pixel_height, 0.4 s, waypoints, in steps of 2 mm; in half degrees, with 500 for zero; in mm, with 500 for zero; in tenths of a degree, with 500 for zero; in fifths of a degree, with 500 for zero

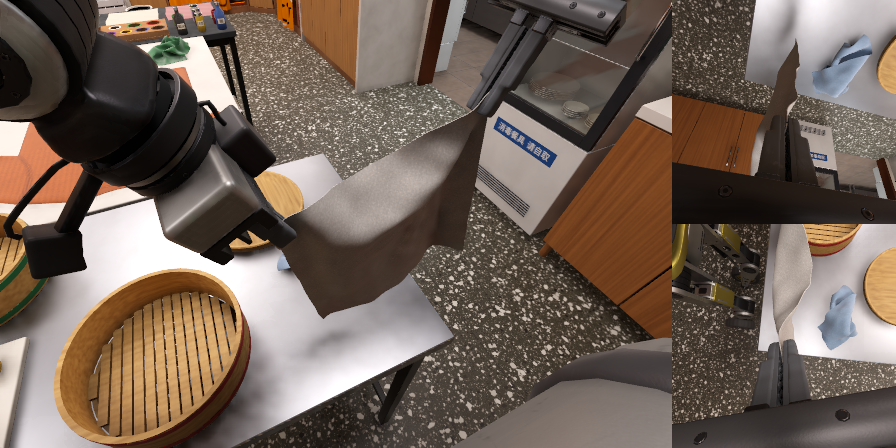R 144 152 296, -37 90 -23, -66 -9 74, 2. L -53 223 193, 38 89 25, -49 -4 87, 2. Base. Head -24 48. Camera 1322, 0 74 67, 100 0 0

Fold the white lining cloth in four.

R486138568487519509499 L267233554486504520499 B500500500
